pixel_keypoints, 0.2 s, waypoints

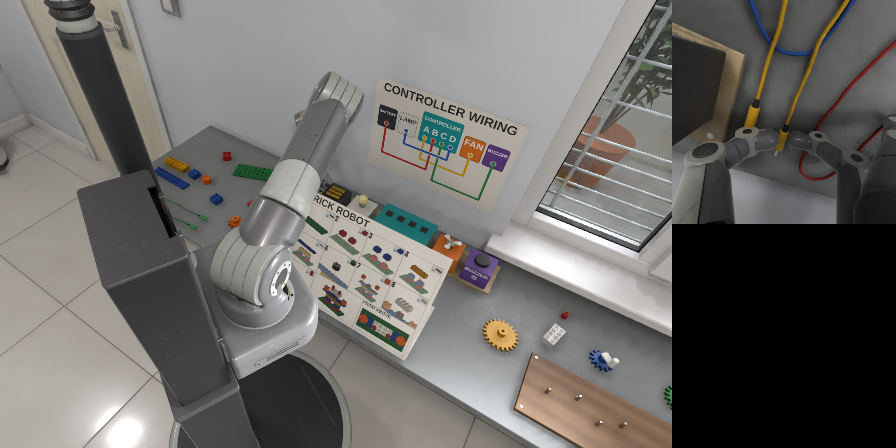R -93 -123 1456, -5 68 73, -97 -19 12, 9, tips 0 -19 158, 30 125 157, 0 14 160, -30 125 157. Base. Camera 992, 5 -68 -73

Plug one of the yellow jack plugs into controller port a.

R473408500476448501470446500t500502500m500496500r500500500 B500500500
